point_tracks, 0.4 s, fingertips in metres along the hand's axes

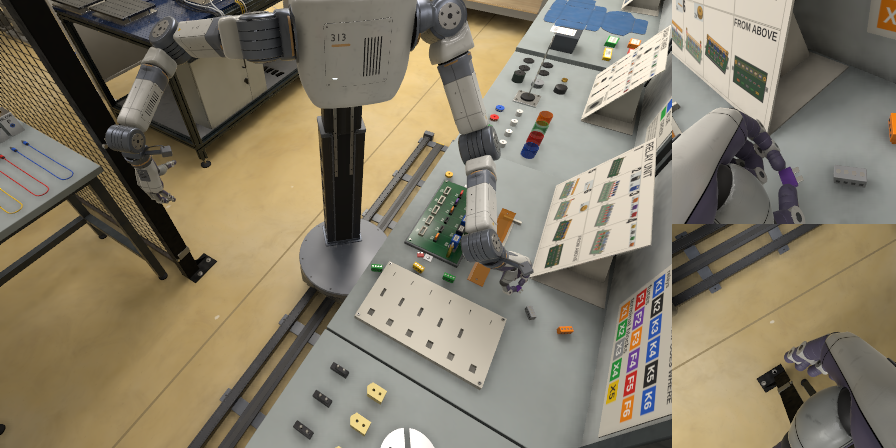R -526 -137 1166, 14 -9 99, -11 99 11, 96, tips 15 -12 123, 21 106 124, 4 106 125, -13 107 122, -28 104 102. L 479 172 965, 25 84 49, -83 45 -34, 6, tips 18 -31 106, 18 -61 107, 6 -44 66, -10 -42 59, -22 -41 53. Base. Camera 910, -2 -63 -78
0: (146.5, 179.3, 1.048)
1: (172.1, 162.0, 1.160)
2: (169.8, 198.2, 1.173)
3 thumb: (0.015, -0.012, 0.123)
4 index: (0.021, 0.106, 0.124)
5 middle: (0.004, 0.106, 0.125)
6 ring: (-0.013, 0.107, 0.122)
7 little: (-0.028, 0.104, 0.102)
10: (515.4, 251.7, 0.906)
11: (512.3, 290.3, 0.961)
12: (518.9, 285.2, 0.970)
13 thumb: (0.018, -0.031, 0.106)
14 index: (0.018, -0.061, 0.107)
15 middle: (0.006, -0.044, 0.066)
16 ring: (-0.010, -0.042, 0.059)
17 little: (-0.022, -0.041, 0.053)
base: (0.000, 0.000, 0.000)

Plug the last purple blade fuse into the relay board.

0: (146.6, 179.0, 1.048)
1: (172.1, 161.8, 1.160)
2: (169.9, 198.0, 1.173)
10: (522.8, 230.0, 0.875)
11: (505.9, 264.4, 0.953)
12: (513.2, 263.4, 0.954)
13 thumb: (0.018, -0.037, 0.104)
14 index: (0.019, -0.054, 0.105)
15 middle: (0.006, -0.045, 0.063)
16 ring: (-0.010, -0.043, 0.057)
17 little: (-0.022, -0.041, 0.052)
